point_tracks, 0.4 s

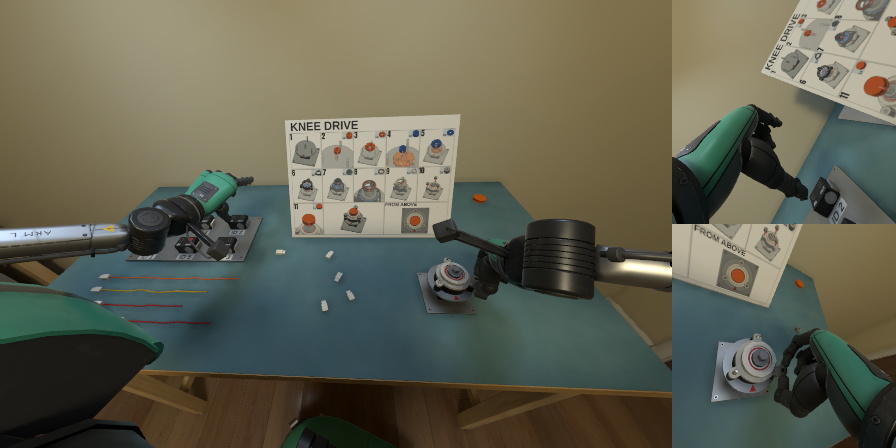R 267 112 420, 4 74 67, 53 -59 61, 3, tips 15 33 107, 21 58 108, 7 44 67, -10 41 59, -21 40 54. L -238 -64 552, -3 4 100, -48 88 -5, 69, tips 15 12 123, 15 -101 125, 7 -43 75, -10 -40 66, -21 -39 60. Base. Head 22 36. Camera 447, -5 -73 -68
0: (507.4, 238.0, 0.340)
1: (476.3, 287.2, 0.413)
2: (478.0, 277.9, 0.427)
3: (0.015, 0.033, 0.107)
4: (0.021, 0.058, 0.108)
5: (0.007, 0.044, 0.067)
6: (-0.010, 0.041, 0.059)
7: (-0.021, 0.040, 0.054)
10: (213.4, 187.3, 0.432)
11: (229.2, 212.8, 0.550)
12: (247.3, 181.2, 0.554)
13: (0.015, 0.012, 0.123)
14: (0.015, -0.101, 0.125)
15: (0.007, -0.043, 0.075)
16: (-0.010, -0.040, 0.066)
17: (-0.021, -0.039, 0.060)
base: (0.000, 0.000, 0.000)
head: (0.384, 0.627)

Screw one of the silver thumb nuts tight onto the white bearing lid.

0: (504.6, 237.6, 0.340)
1: (470.4, 283.0, 0.419)
2: (480.2, 281.1, 0.421)
3: (0.017, 0.038, 0.104)
4: (0.019, 0.055, 0.106)
5: (0.007, 0.044, 0.064)
6: (-0.010, 0.041, 0.058)
7: (-0.021, 0.040, 0.052)
10: (213.5, 186.8, 0.433)
11: (229.2, 212.4, 0.551)
12: (247.3, 180.8, 0.555)
14: (0.015, -0.105, 0.124)
